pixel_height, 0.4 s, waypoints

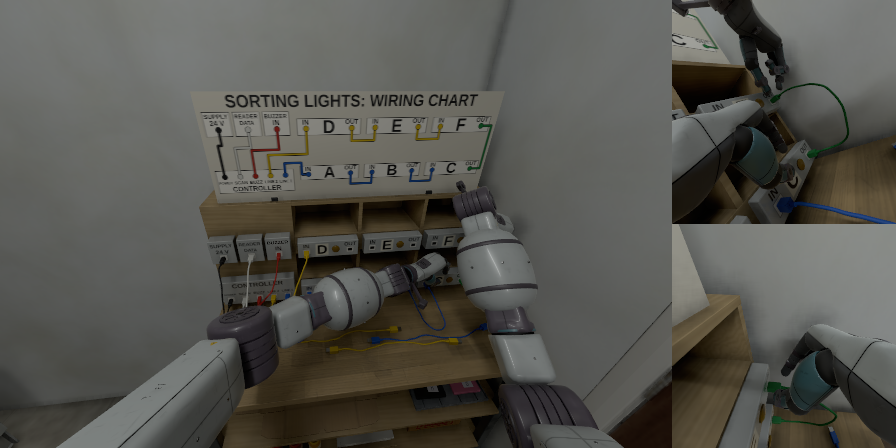R 484 439 699, 6 86 50, 100 -3 -6, 14, tips 21 34 153, 23 82 155, 9 54 93. L 374 585 684, 56 73 41, -61 69 -39, 11, tips 22 -36 153, 24 -80 155, 9 -55 93. Base. Head 0 29. Camera 695, 0 48 88, 100 0 0

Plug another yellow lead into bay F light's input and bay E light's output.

R482236271500500500499t500500500i500500500m500500500 L440275110t500500500i500500500m500500500 B500500500
